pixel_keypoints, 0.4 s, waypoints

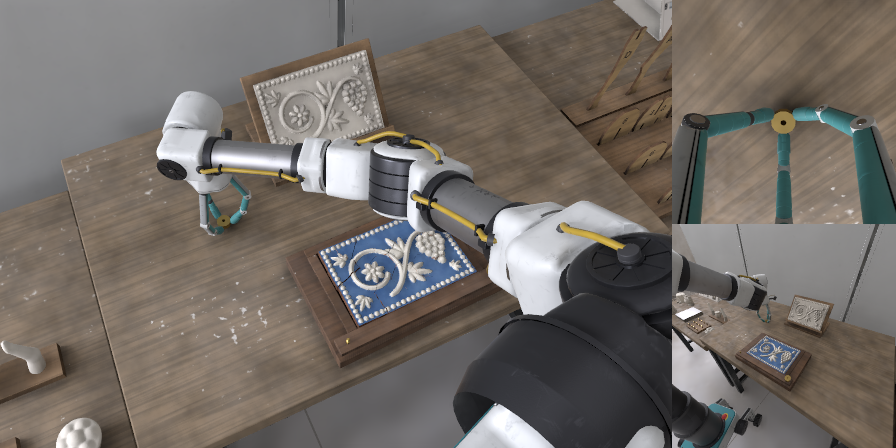R -228 -6 1171, 0 54 84, 68 61 -39, 24, tips 0 -19 199, 16 9 200, -16 9 200. Base. Camera 997, 0 -55 -84

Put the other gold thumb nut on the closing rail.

R377441500384488497391500503t500513496i482489492m518490492 B500500500
